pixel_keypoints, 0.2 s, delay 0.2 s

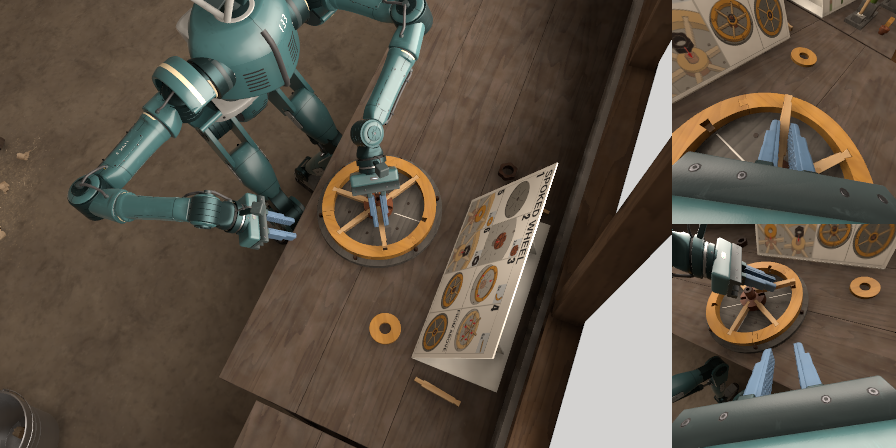R -107 11 1289, 78 18 60, 14 89 -44, 28. L 106 -8 1349, 17 96 23, -99 16 7, 12. Base. Camera 2081, -12 -43 -90

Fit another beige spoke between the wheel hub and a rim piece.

R406491500 L536424508540497507548496508 B500500500
